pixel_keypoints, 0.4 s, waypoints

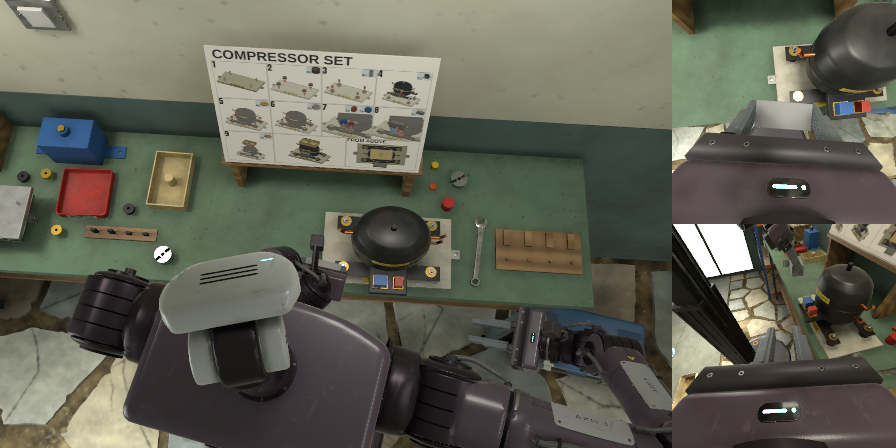R 274 207 1143, -89 -9 45, 26 -92 31, 24. L -28 90 1219, 11 -18 98, 97 22 -7, 74. Base. Camera 1339, 0 -32 -95

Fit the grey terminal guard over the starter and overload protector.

R703673500 L545602502564578504522573501 B500500500
